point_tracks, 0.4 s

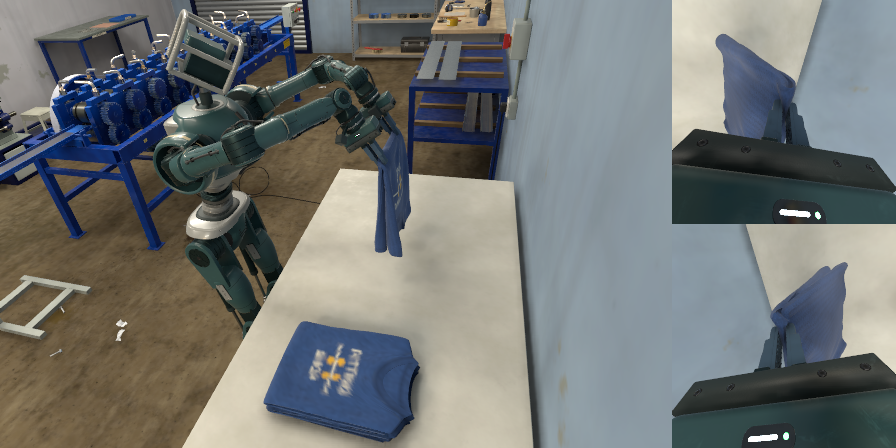R 130 -180 1242, 60 73 33, -75 37 55, 8. L 187 -295 1398, 61 72 33, 75 -38 -55, 7. Base. Camera 1817, -7 -81 -58
0: (355.7, 126.7, 1.203)
1: (384.4, 158.0, 1.235)
2: (376.4, 162.5, 1.250)
10: (371.6, 101.0, 1.358)
11: (396.7, 129.2, 1.391)
12: (389.7, 133.4, 1.406)
base: (0.000, 0.000, 0.000)

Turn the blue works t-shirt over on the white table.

0: (355.5, 126.7, 1.203)
1: (384.0, 158.0, 1.235)
2: (376.5, 162.3, 1.249)
10: (371.5, 100.9, 1.358)
11: (396.5, 129.2, 1.390)
12: (389.7, 133.3, 1.405)
base: (0.001, -0.050, 0.000)
